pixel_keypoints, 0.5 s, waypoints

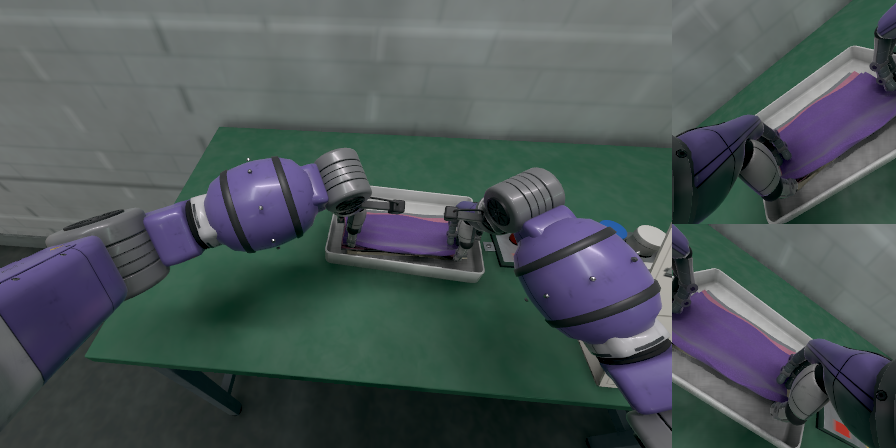R 240 46 604, -2 75 66, 16 -65 74, 28, tips 15 25 124, 24 68 126, 6 68 125, -10 40 66. L 35 21 624, -2 75 66, -15 65 -74, 27, tips 15 -26 124, 24 -68 125, 6 -68 125, -10 -40 66. Base. Head 12 50. Camera 540, 0 -64 -77

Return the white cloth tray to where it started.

R642453468624541473620515474t500500500i500500499m500500500r500500499 L521434469516520478517499471t500500500i500500500m500499500r500500500
